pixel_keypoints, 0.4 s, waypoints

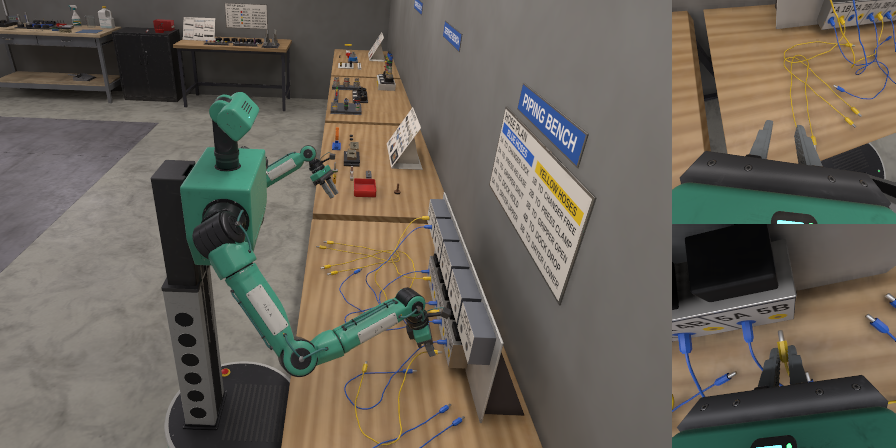R 303 402 1562, 39 81 45, -3 49 -87, 13. L -12 -135 2178, 52 84 16, -45 43 -79, 33. Base. Camera 1184, 3 -87 -50

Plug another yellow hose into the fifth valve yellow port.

R584647500594684497596691504 L482419500 B500500500
